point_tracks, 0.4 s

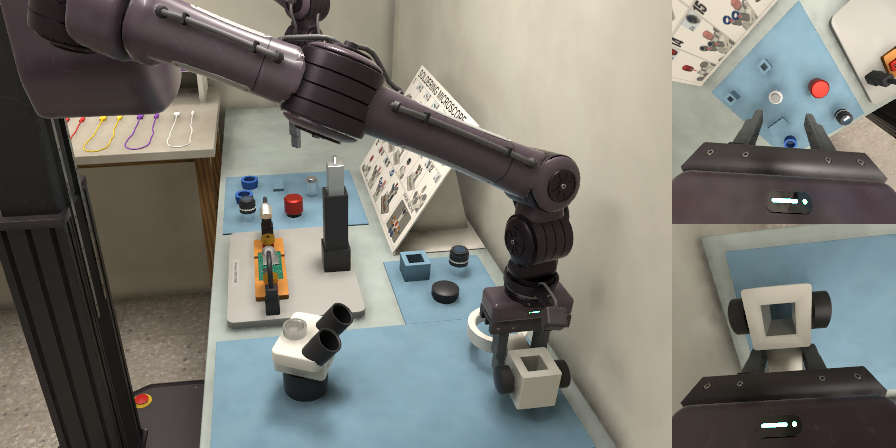R 259 197 882, 1 87 49, -99 7 -11, 44. L -66 -193 1365, 0 87 50, -61 40 -69, 60. Base. Camera 655, -1 -87 -49
0: (527.3, 291.9, 0.823)
1: (536.6, 358.1, 0.885)
2: (493.9, 362.6, 0.878)
10: (303.9, 83.1, 1.306)
11: (293.8, 141.6, 1.337)
12: (316.7, 130.9, 1.393)
base: (0.000, 0.000, 0.000)

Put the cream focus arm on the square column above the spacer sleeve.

0: (515.1, 242.6, 0.804)
1: (517.8, 313.1, 0.868)
2: (488.2, 318.1, 0.858)
10: (303.7, 83.1, 1.306)
11: (293.6, 141.6, 1.338)
12: (316.5, 130.9, 1.393)
